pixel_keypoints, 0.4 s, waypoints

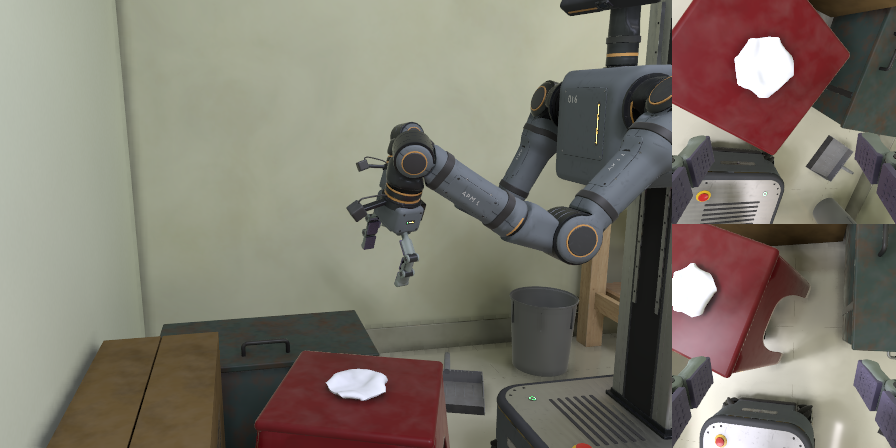R 106 8 1439, -29 96 -4, -16 0 99, 106. L 87 77 1106, -17 84 51, -46 -53 71, 106. Camera 1007, -2 -98 -21

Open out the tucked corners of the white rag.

R557496515549570516537563514 L561564521
